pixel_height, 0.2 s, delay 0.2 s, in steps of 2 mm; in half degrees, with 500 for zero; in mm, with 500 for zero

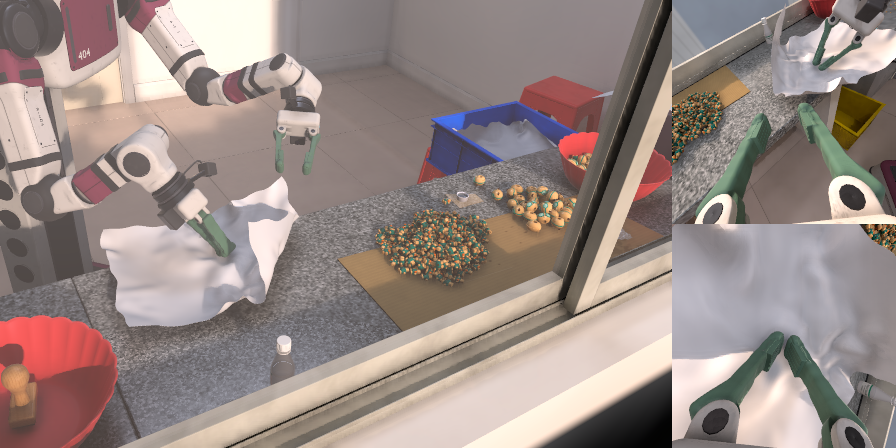R -148 663 892, 62 78 -6, 53 -47 -70, 4. L -39 597 1088, -3 41 -91, -100 0 3, 36. Camera 1433, 4 56 83, 100 -8 0

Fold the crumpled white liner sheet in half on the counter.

R223247384500500500503 L289150442500512500500
